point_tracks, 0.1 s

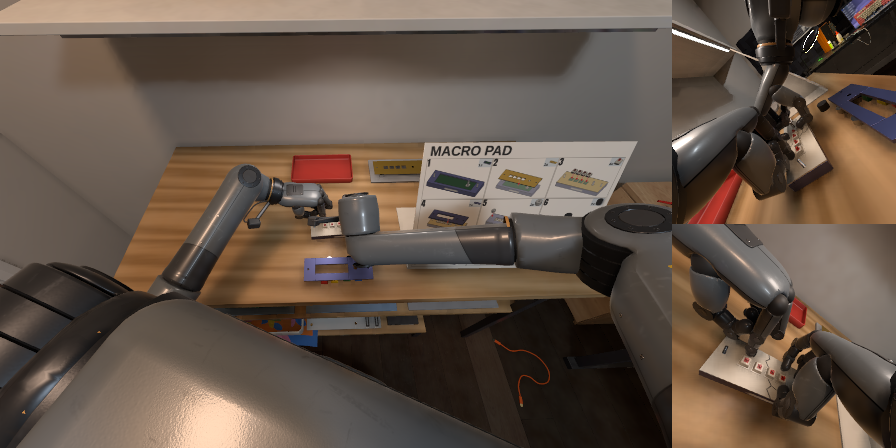R 34 1 696, 0 56 83, 8 -83 56, 10, tips 17 28 107, 26 65 109, 6 44 75, -13 40 67. L -35 -18 694, 41 47 78, -91 31 29, 0, tips 23 -44 81, 24 -48 124, 6 -44 75, -13 -41 67. Head 22 56. Camera 596, 0 -56 -83
0: (349.5, 194.4, 0.597)
1: (347.2, 228.1, 0.688)
2: (347.7, 218.9, 0.704)
3: (0.017, 0.028, 0.107)
4: (0.026, 0.065, 0.109)
5: (0.006, 0.044, 0.075)
6: (-0.013, 0.040, 0.067)
10: (298.9, 190.7, 0.601)
11: (318.7, 217.3, 0.697)
12: (325.3, 215.0, 0.692)
13: (0.023, -0.044, 0.081)
14: (0.024, -0.048, 0.124)
15: (0.006, -0.044, 0.075)
16: (-0.013, -0.041, 0.067)
head: (0.382, 0.978)

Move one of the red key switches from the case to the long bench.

0: (349.6, 194.2, 0.598)
1: (347.3, 226.8, 0.691)
2: (347.7, 219.9, 0.703)
3: (0.017, 0.033, 0.107)
4: (0.025, 0.060, 0.109)
6: (-0.013, 0.041, 0.067)
10: (299.9, 192.0, 0.605)
11: (319.2, 218.4, 0.701)
12: (325.8, 216.1, 0.696)
14: (0.025, -0.055, 0.126)
